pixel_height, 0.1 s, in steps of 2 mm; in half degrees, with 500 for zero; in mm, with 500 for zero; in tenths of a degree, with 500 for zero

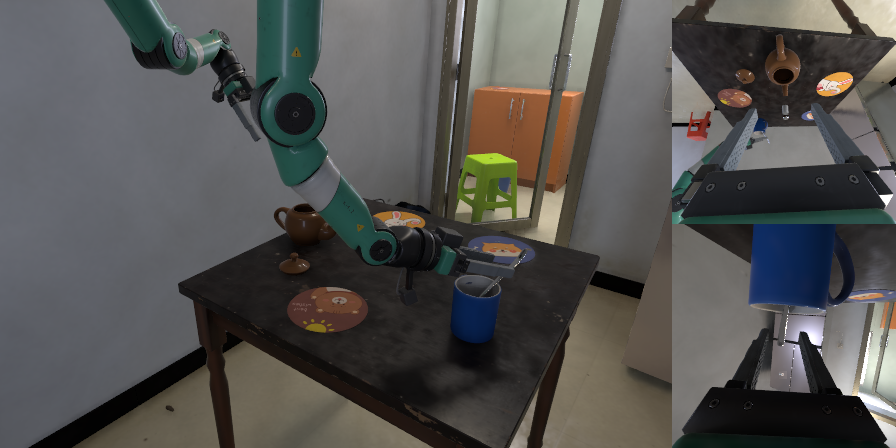R 276 367 685, 91 32 27, -29 0 96, 44. L -174 223 1119, 51 82 -26, 46 0 89, 80. Base. Camera 1245, 0 39 92, 100 0 0

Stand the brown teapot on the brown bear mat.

R486253451500500500504 L266131511 B500500500
